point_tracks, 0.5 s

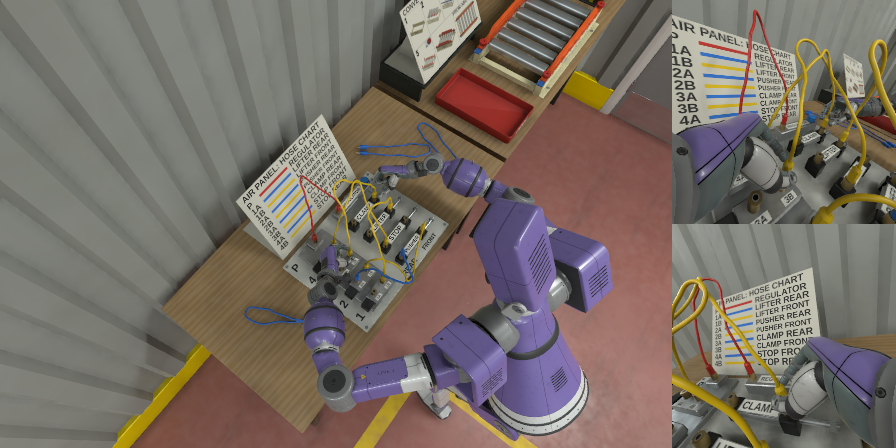R 139 -111 1661, -52 78 35, -78 -60 18, 8, tips 17 31 124, 16 63 125, 7 45 62, -10 43 56. L 41 96 1564, 63 -8 77, 49 81 -32, 9, tips 16 -31 125, 15 -65 126, 7 -45 64, -10 -43 57. Base. Camera 2370, -2 -43 -90
0: (394.2, 162.9, 1.620)
1: (378.0, 193.5, 1.659)
2: (371.5, 188.7, 1.664)
3: (0.017, 0.031, 0.124)
4: (0.016, 0.063, 0.125)
5: (0.007, 0.045, 0.062)
6: (-0.010, 0.043, 0.056)
10: (323.8, 257.3, 1.472)
11: (349.7, 255.9, 1.560)
12: (345.3, 248.6, 1.569)
13: (0.016, -0.031, 0.125)
14: (0.015, -0.065, 0.126)
15: (0.007, -0.045, 0.064)
16: (-0.010, -0.043, 0.057)
base: (0.000, 0.000, 0.000)

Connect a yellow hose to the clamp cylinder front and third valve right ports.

0: (392.3, 158.4, 1.605)
1: (378.2, 190.8, 1.639)
2: (371.2, 186.1, 1.647)
3: (0.015, 0.029, 0.125)
4: (0.015, 0.064, 0.125)
5: (0.006, 0.043, 0.072)
6: (-0.010, 0.041, 0.065)
10: (323.0, 253.1, 1.457)
11: (350.3, 253.3, 1.542)
12: (345.6, 245.9, 1.553)
13: (0.016, -0.028, 0.125)
14: (0.015, -0.065, 0.125)
15: (0.007, -0.042, 0.072)
16: (-0.010, -0.040, 0.066)
